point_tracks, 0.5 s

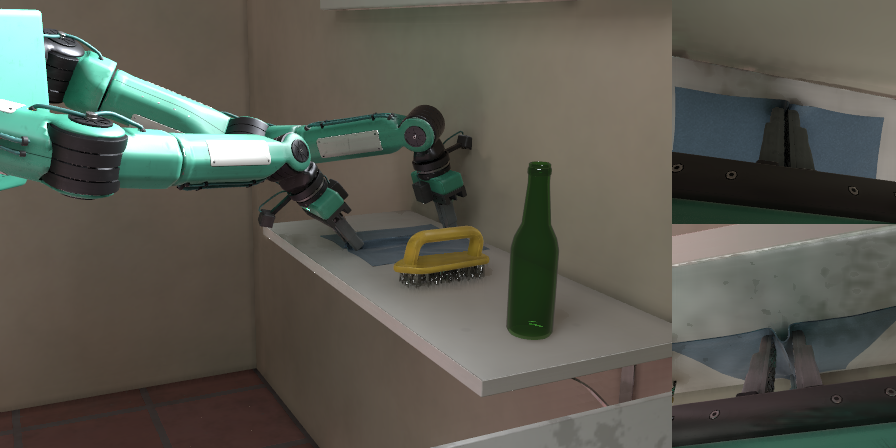R 30 30 1426, 57 68 45, -42 -22 88, 17. L 219 11 1509, 31 88 35, 41 21 -89, 2. Camera 1262, 0 -97 -24
0: (312.6, 193.2, 1.372)
1: (356.2, 242.3, 1.409)
2: (347.2, 237.4, 1.442)
10: (433.5, 171.5, 1.466)
11: (453.2, 229.8, 1.499)
12: (446.9, 227.2, 1.519)

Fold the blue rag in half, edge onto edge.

0: (312.7, 196.4, 1.373)
1: (354.3, 244.8, 1.417)
2: (348.6, 241.7, 1.437)
10: (434.7, 173.1, 1.468)
11: (453.3, 231.5, 1.501)
12: (447.6, 229.1, 1.519)
